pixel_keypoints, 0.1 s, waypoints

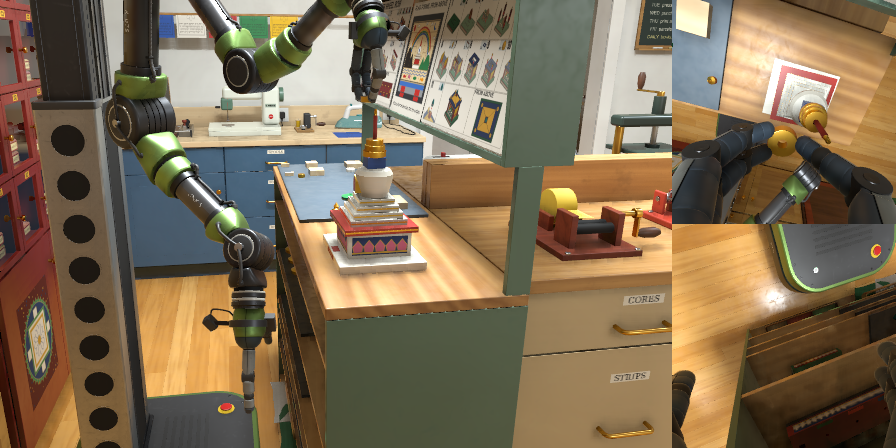R -148 277 1093, 4 87 49, 2 -49 87, 126, tips 0 -88 137, 12 87 138, -12 87 138. L 64 -256 1146, -1 95 30, 35 29 -89, 19, tips 0 19 145, 12 -17 146, -12 -18 147. Base. Camera 1277, 1 -95 -30

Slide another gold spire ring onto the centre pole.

R413644500414763500425680500t500500500i500500500m500500500 L544201460544303465538301456t500491497i500506498m500507498 B500500500
